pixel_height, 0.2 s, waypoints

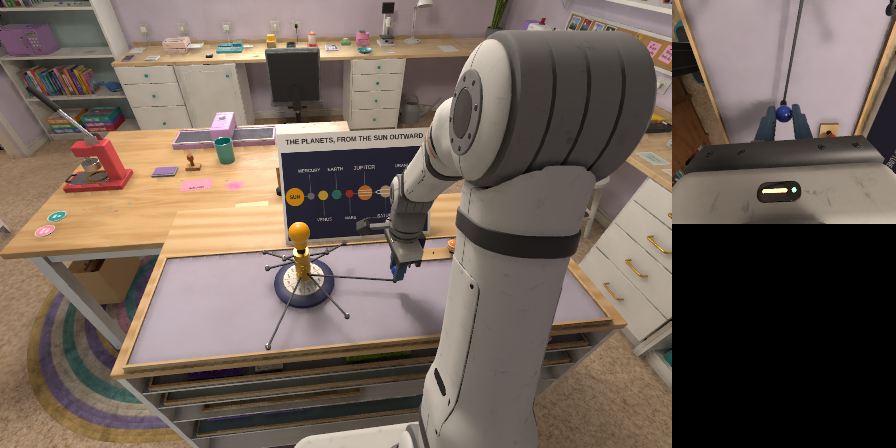R 141 580 475, 0 100 0, -17 0 99, 22. Base. Camera 658, 0 67 74, 100 0 0

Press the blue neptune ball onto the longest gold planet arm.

R396270074500500500491 B500500500
